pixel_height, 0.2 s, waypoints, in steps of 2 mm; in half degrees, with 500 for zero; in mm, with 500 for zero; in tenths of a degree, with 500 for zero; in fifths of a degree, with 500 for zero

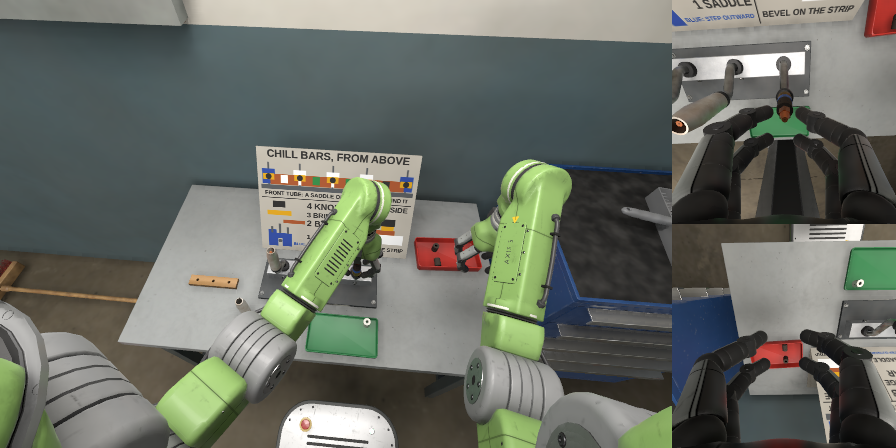R 318 625 333, 0 100 0, -100 0 8, 35, tips 18 -26 146, 18 26 146, -18 26 146, -18 -25 146. L 51 686 352, -1 100 0, 99 0 -16, 24, tips 18 20 146, 18 -20 147, -18 -20 147, -18 20 147. Base. Head 5 55. Camera 1667, 0 82 57, 100 0 0

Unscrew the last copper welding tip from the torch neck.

R475261521500500500501t500500500i500500500m500500500r500500500 L355265491500519500501t500500500i500500500m500500500r500500500 B500500500 E500500
